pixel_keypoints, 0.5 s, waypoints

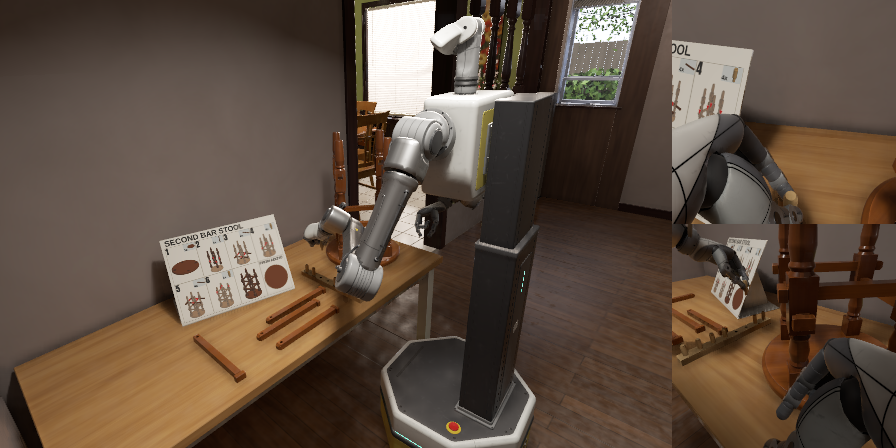R 364 41 1597, -15 97 -18, -95 -9 31, 10, tips 15 31 134, 17 68 134, 7 47 80, -11 44 71. L -57 71 1503, 21 54 81, 95 10 -31, 1, tips 17 -38 133, 17 -62 135, 7 -48 68, -11 -46 60. Base. Camera 1411, -4 -92 -39

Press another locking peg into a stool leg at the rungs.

R584478479586522477575521480t500498501i500504501m500500501r500499500 L469480513486508503482506507t503475490i505525488m500501500r500501500 B500500500
